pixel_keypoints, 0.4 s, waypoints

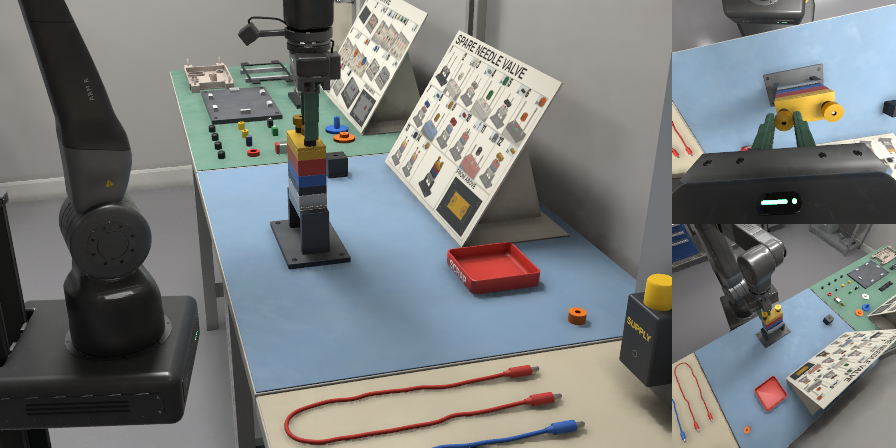R -39 -145 1267, 0 91 42, -15 -41 90, 26. Base. Camera 598, -1 -91 -41

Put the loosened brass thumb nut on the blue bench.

R473239501483360506464352494 B500500500
